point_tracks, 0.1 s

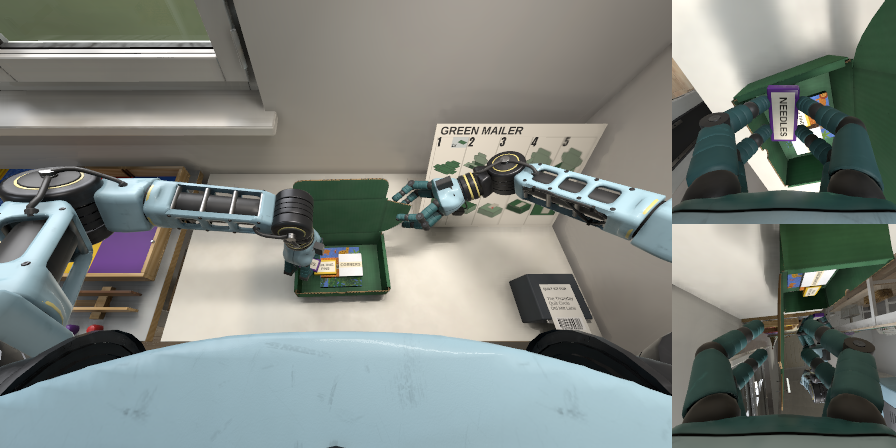R 162 -32 603, -84 32 44, 3 83 -56, 40, tips 19 -28 131, 19 28 131, -19 28 131, -19 -28 131. L -74 90 606, -1 47 88, 31 -84 45, 25, tips 19 20 130, 19 -21 131, -19 -21 131, -19 20 130. Base. Head 0 62. Camera 1473, 0 -47 -88
0: (453.7, 191.1, 0.551)
1: (399.6, 200.0, 0.620)
2: (403.9, 219.8, 0.587)
3: (0.019, -0.028, 0.131)
4: (0.019, 0.028, 0.131)
5: (-0.019, 0.028, 0.131)
6: (-0.019, -0.028, 0.131)
10: (299.2, 239.5, 0.500)
11: (308.0, 251.7, 0.616)
12: (301.3, 268.4, 0.595)
13: (0.019, 0.020, 0.130)
14: (0.019, -0.021, 0.131)
15: (-0.019, -0.021, 0.131)
16: (-0.019, 0.020, 0.130)
base: (0.000, 0.000, 0.000)
head: (-0.001, 1.083)

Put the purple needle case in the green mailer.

0: (453.9, 191.2, 0.551)
1: (399.7, 200.0, 0.620)
2: (404.0, 219.8, 0.587)
4: (0.019, 0.028, 0.130)
6: (-0.019, -0.027, 0.131)
10: (330.2, 237.1, 0.512)
11: (331.1, 251.6, 0.625)
12: (330.5, 263.2, 0.611)
13: (0.019, -0.006, 0.117)
14: (0.019, 0.020, 0.106)
15: (-0.019, 0.020, 0.106)
16: (-0.019, -0.019, 0.107)
